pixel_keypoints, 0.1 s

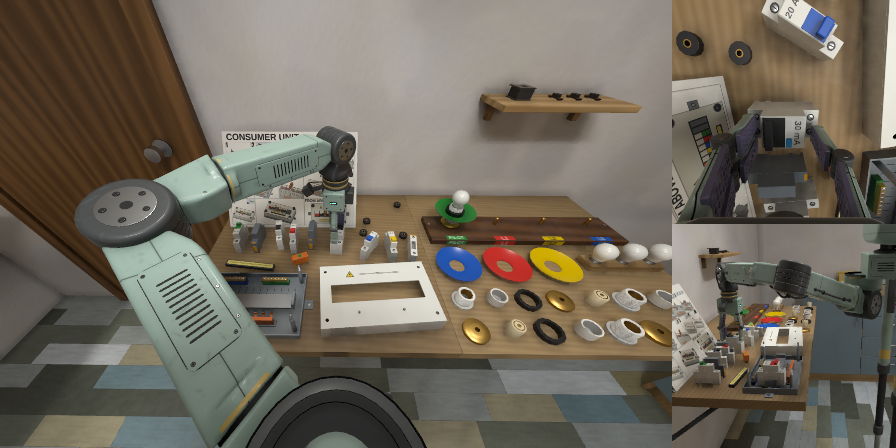R -1 12 652, 0 75 67, -11 66 -74, 58. Base. Head 0 42. Camera 516, 0 -74 -67

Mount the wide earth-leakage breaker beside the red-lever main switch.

R499456508500495507497522507 B500500500
